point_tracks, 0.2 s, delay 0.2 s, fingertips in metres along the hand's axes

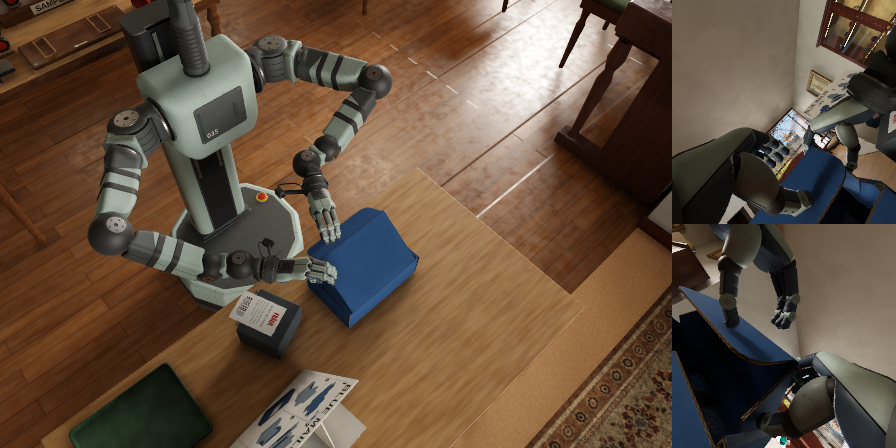R -23 125 1247, 79 41 46, 60 -33 -73, 44, tips 12 11 105, 18 67 105, 4 68 105, -10 68 102. L -24 32 1255, 23 96 15, -21 -10 97, 50, tips 13 -8 105, 17 -71 106, 3 -71 105, -10 -71 102. Base. Camera 2017, 1 -54 -84
0: (282.5, 256.6, 1.192)
1: (317.2, 279.5, 1.270)
2: (333.1, 272.4, 1.223)
3 thumb: (0.012, 0.011, 0.105)
4 index: (0.018, 0.067, 0.105)
5 middle: (0.004, 0.068, 0.105)
6 ring: (-0.010, 0.068, 0.102)
10: (312.6, 187.2, 1.237)
11: (321.9, 234.6, 1.289)
12: (327.6, 238.3, 1.221)
13 thumb: (0.013, -0.008, 0.105)
14 index: (0.017, -0.071, 0.106)
15 middle: (0.003, -0.071, 0.105)
16 ring: (-0.010, -0.071, 0.102)
base: (0.000, 0.000, 0.000)

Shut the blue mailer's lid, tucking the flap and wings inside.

0: (285.2, 262.5, 1.153)
1: (313.8, 285.6, 1.247)
2: (336.5, 279.4, 1.194)
3 thumb: (0.014, 0.004, 0.104)
4 index: (0.018, 0.075, 0.105)
5 middle: (0.004, 0.074, 0.105)
6 ring: (-0.010, 0.074, 0.102)
10: (312.7, 187.5, 1.237)
11: (322.0, 234.9, 1.289)
12: (327.8, 238.6, 1.220)
13 thumb: (0.012, -0.007, 0.104)
16 ring: (-0.010, -0.072, 0.102)
